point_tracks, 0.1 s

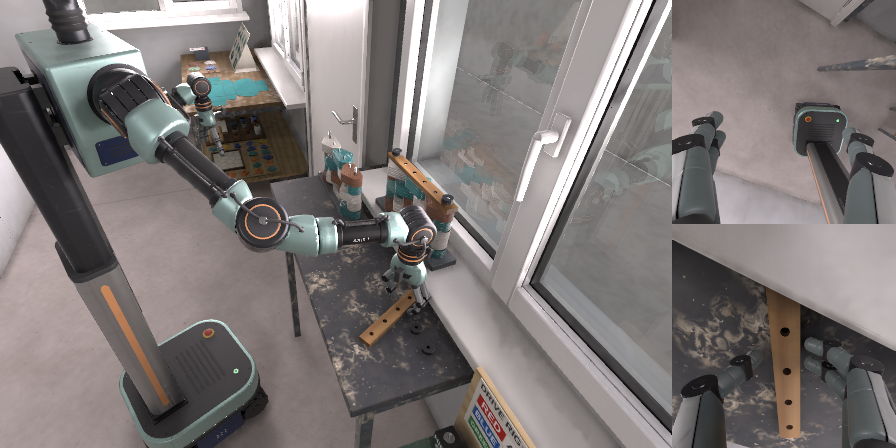R 166 189 978, 0 78 63, 72 44 -54, 46, tips 0 -33 146, 12 31 147, -12 30 147. L -476 -302 1522, 0 78 62, 65 47 -59, 126, tips 0 75 145, 12 -74 147, -12 -74 147. Base. Camera 782, 0 -78 -62
0: (408.0, 264.7, 0.903)
1: (391.7, 292.2, 0.996)
2: (413.4, 306.6, 0.961)
3: (0.000, -0.033, 0.146)
4: (0.012, 0.031, 0.147)
5: (-0.012, 0.030, 0.147)
10: (204.8, 114.8, 1.447)
11: (220.4, 151.5, 1.479)
12: (202.7, 138.0, 1.565)
13: (0.000, 0.075, 0.145)
14: (0.012, -0.074, 0.147)
15: (-0.012, -0.074, 0.147)
base: (0.000, 0.000, 0.000)

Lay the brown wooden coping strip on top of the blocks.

0: (407.7, 265.4, 0.904)
1: (391.4, 292.8, 0.997)
2: (413.2, 307.3, 0.961)
3: (0.000, -0.032, 0.146)
5: (-0.012, 0.031, 0.147)
10: (204.8, 114.8, 1.447)
11: (220.4, 151.4, 1.478)
12: (202.6, 138.0, 1.565)
